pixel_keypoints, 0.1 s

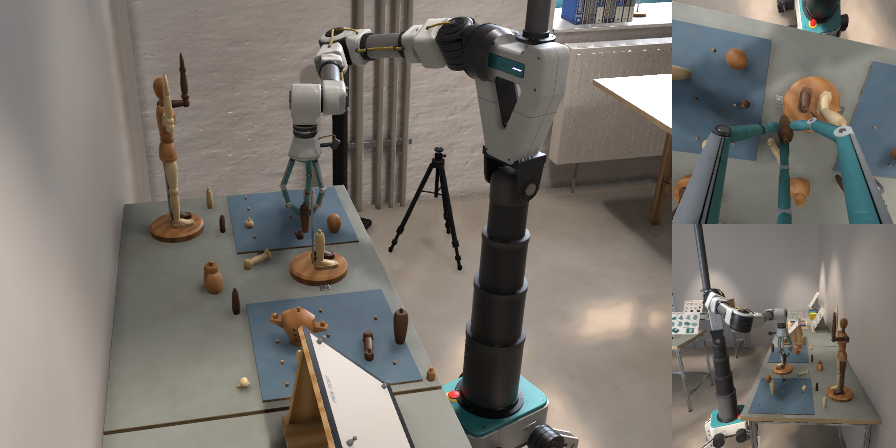R -79 -37 2020, -2 90 44, -15 43 -89, 19, tips 0 -13 198, 14 9 199, -15 10 199. Base. Camera 1050, 0 -88 -47

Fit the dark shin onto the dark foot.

R479424486480486482478493489t500512496i478491491m522488491 B500500500
